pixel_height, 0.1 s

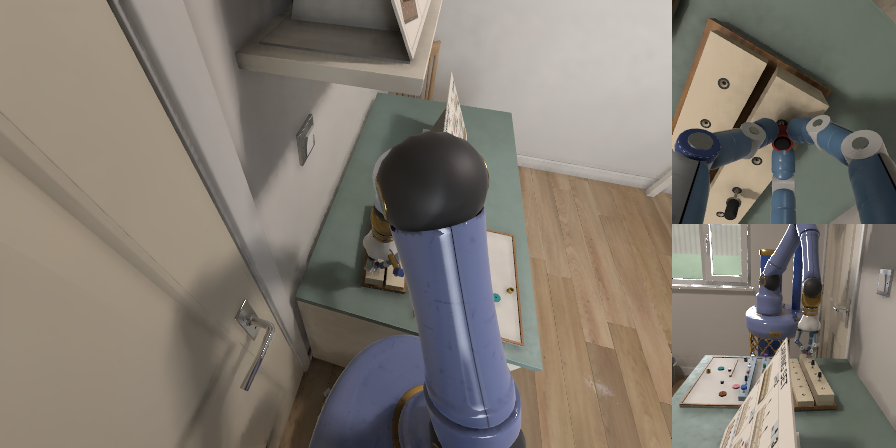R 113 696 380, 0 100 0, -98 0 18, 10, tips 0 -13 146, 11 5 146, -13 7 146. Base. Camera 782, 0 80 60, 100 0 0

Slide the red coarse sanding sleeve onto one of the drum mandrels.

R376263086500500500502t500499500i501501500m499501500 B500500500
